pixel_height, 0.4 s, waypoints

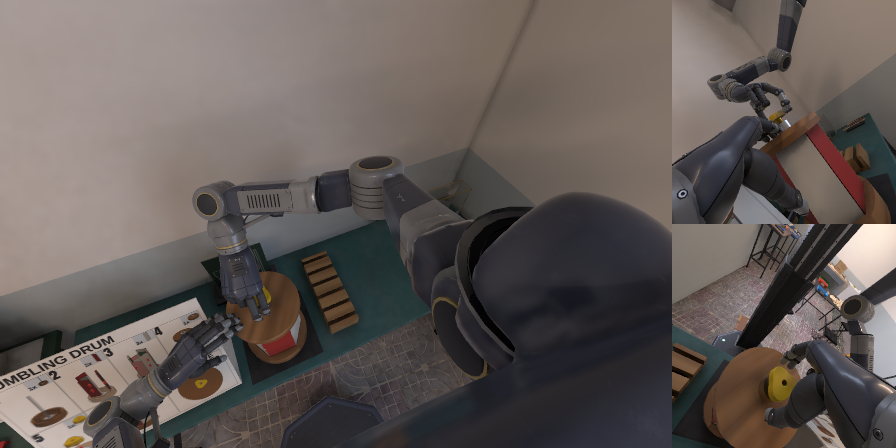R -173 608 264, 0 100 0, 33 0 -95, 70, tips 15 5 124, 24 89 126, 6 90 125, -10 40 66, -21 39 59. L -247 693 184, 57 60 56, -43 80 -41, 96, tips 15 12 123, 21 -105 124, 4 -106 125, -12 -107 122, -28 -104 102. Base. Camera 887, 0 79 61, 100 0 0

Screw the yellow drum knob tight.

R257294279500414500499t500500500i500501500m500501500r500500499l500500500 L229343187498500501492t500500500i500514503m501509502r499501500 B500500500
